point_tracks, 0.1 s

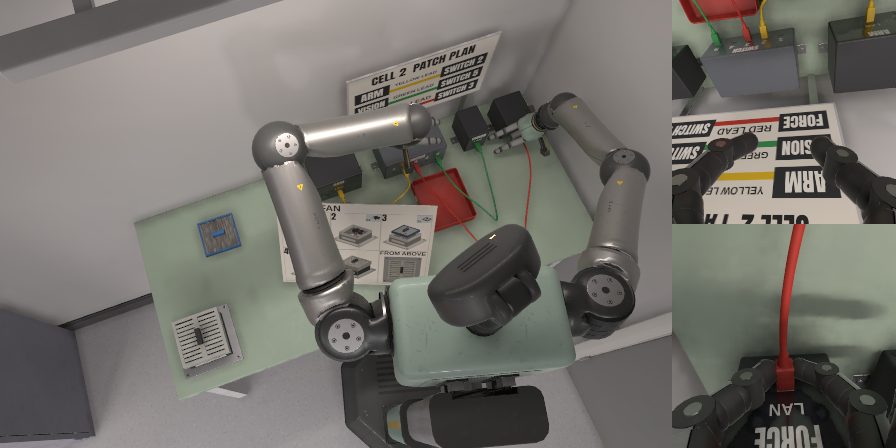R 573 -278 1746, -8 9 99, -93 36 -11, 7, tips 0 -13 144, 23 90 139, 0 12 146, -23 92 138. L 154 -221 1423, 0 -7 100, -99 11 1, 39, tips 0 30 145, 23 -102 129, 0 -28 147, -23 -103 129. Base. Camera 1620, -3 -33 -94
0: (535.7, 123.5, 1.627)
1: (522.9, 132.1, 1.747)
2: (515.0, 135.1, 1.744)
3: (0.000, -0.013, 0.144)
4: (0.023, 0.090, 0.139)
5: (0.000, 0.012, 0.146)
6: (-0.023, 0.092, 0.138)
10: (401.1, 131.7, 1.303)
11: (384.1, 137.2, 1.423)
12: (407.3, 134.5, 1.422)
13: (0.000, 0.030, 0.145)
14: (0.023, -0.102, 0.129)
15: (0.000, -0.028, 0.147)
16: (-0.023, -0.103, 0.129)
base: (0.000, 0.000, 0.000)

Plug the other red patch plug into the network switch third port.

0: (533.9, 120.1, 1.628)
1: (520.3, 129.1, 1.748)
2: (514.5, 131.2, 1.746)
3: (0.000, 0.014, 0.129)
4: (0.023, 0.083, 0.143)
5: (0.000, -0.028, 0.118)
6: (-0.023, 0.089, 0.140)
10: (401.0, 131.5, 1.304)
11: (384.0, 137.1, 1.424)
12: (407.3, 134.3, 1.423)
14: (0.023, -0.103, 0.129)
